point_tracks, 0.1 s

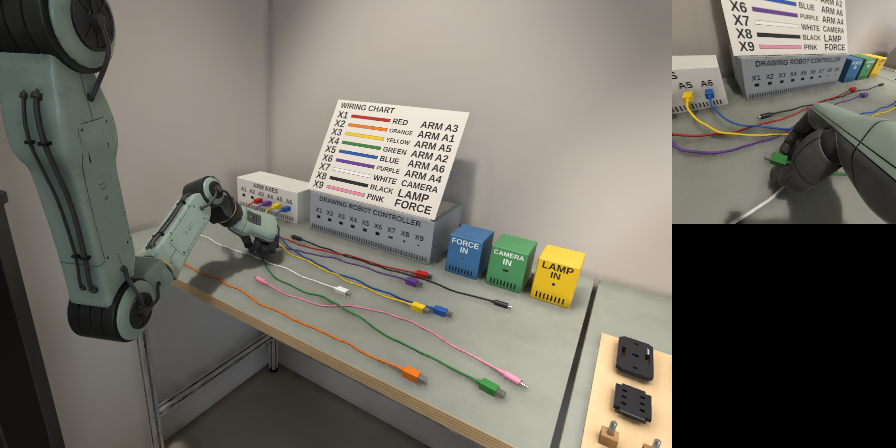R -207 61 1146, -12 63 77, 98 -2 18, 14, tips 20 33 149, 20 80 150, 8 52 90, -13 48 79. Base. Camera 493, 4 -93 -36
0: (258.9, 217.1, 1.054)
1: (253.3, 245.3, 1.143)
2: (265.8, 244.9, 1.149)
3: (0.020, 0.033, 0.149)
4: (0.020, 0.080, 0.150)
5: (0.008, 0.052, 0.090)
6: (-0.013, 0.048, 0.079)
base: (0.000, 0.000, 0.000)

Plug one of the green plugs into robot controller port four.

0: (259.0, 218.0, 1.055)
1: (253.5, 246.1, 1.144)
2: (265.9, 245.7, 1.150)
3: (0.019, 0.034, 0.149)
4: (0.020, 0.079, 0.150)
5: (0.008, 0.053, 0.089)
6: (-0.013, 0.048, 0.080)
